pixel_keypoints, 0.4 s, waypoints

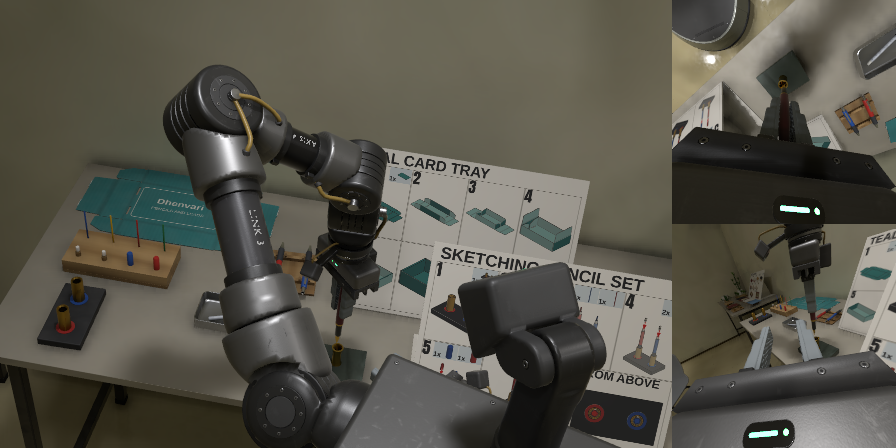R 78 216 1341, -72 -50 49, 69 -41 59, 34. L 10 133 1472, -9 76 65, -55 -58 60, 13. Base. Camera 1950, 9 -76 -65

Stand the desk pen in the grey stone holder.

R614789500539730500563702500 L512544501500616500511633502
